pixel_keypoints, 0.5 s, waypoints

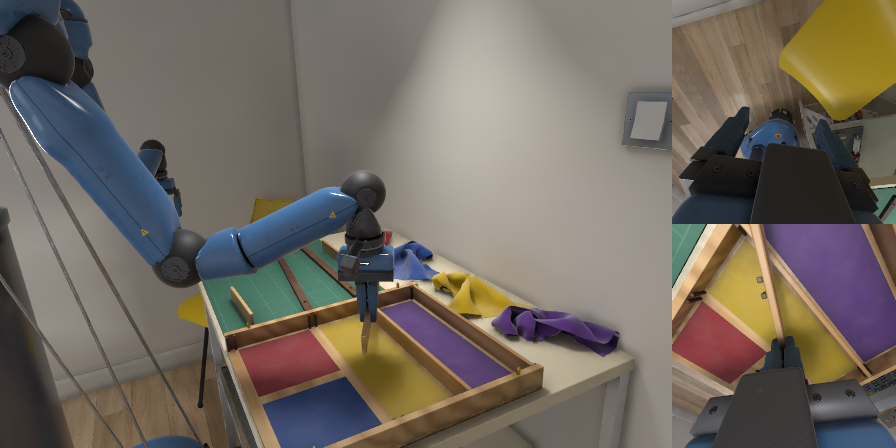R 59 161 822, 6 95 31, 99 -1 -17, 7. L -604 -35 1601, 6 95 31, 100 -6 0, 94. Base. Camera 1286, -7 -95 -31

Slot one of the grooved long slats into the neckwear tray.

R522589354521696352532690367 L323434500 B500500500
